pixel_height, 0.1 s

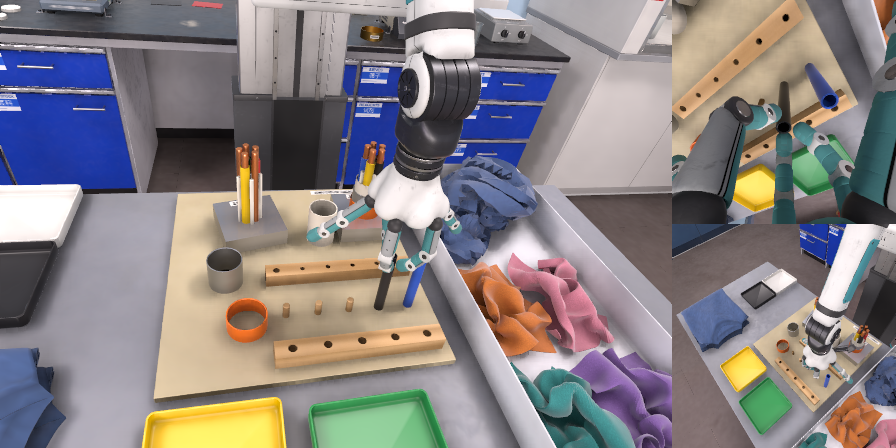R 129 419 452, 0 100 1, 20 1 -98, 20, tips 0 -18 147, 112 -37 129, 10 15 147, -10 14 147, -111 -36 131. Camera 548, 7 63 77, 99 -11 0

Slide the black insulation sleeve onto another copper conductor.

R391254130500500500491t500505500i500500500m498497500r502497500l499499499
